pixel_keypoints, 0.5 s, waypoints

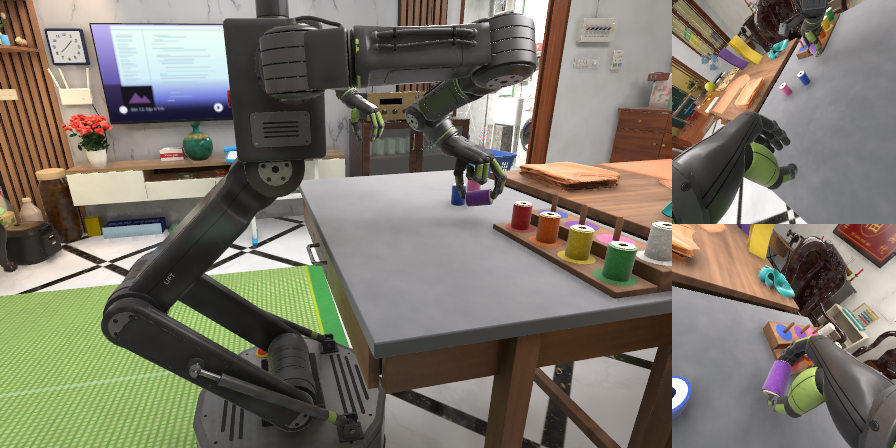R 326 -71 878, 17 95 26, 82 1 -57, 52, tips 15 14 125, 24 81 126, 7 81 125, -10 42 58, -22 41 52. L 97 -277 1227, 10 95 29, -86 -7 51, 30, tips 15 -25 124, 21 -69 126, 4 -69 125, -12 -69 122, -28 -72 109. Base. Camera 1041, -2 -94 -33

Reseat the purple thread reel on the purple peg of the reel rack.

R620378525607452527630455537t500507499i500496500m500497499r500500500l500500500 L526312500523371498535369502t500500500i500500500m500501500r500501500l500500500 B500500500
